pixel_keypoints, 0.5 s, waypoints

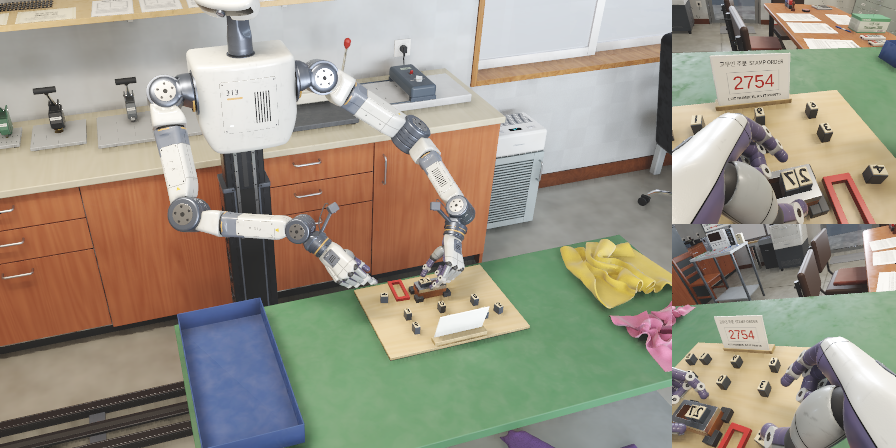R 90 135 1856, 74 41 54, 30 52 -80, 27, tips 15 18 124, 15 76 125, 6 44 74, -10 40 66, -21 39 60. L 261 156 1944, -61 75 25, -32 -52 79, 28, tips 15 -17 124, 16 -76 125, 6 -44 72, -10 -41 65, -22 -40 58. Base. Camera 1260, -1 -84 -55

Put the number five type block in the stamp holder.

R500548499528565501535583498t500499500i500500500m500500500r500500500l500499501 L627527492595566494604583490t500500500i499499500m500500502r500501501l501501502 B500500500
